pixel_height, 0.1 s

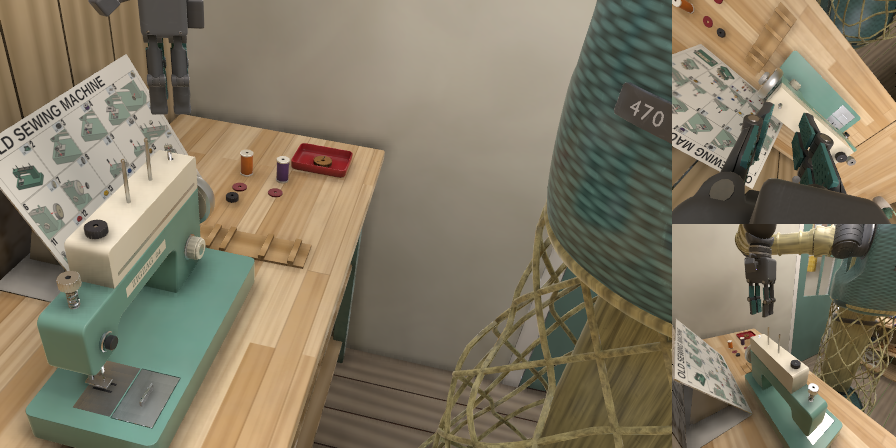R -198 340 759, 0 100 -1, 21 -1 -98, 37. Base. Camera 694, 5 58 81, 100 -9 0

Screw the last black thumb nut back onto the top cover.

R183082353501483499500 B500500500
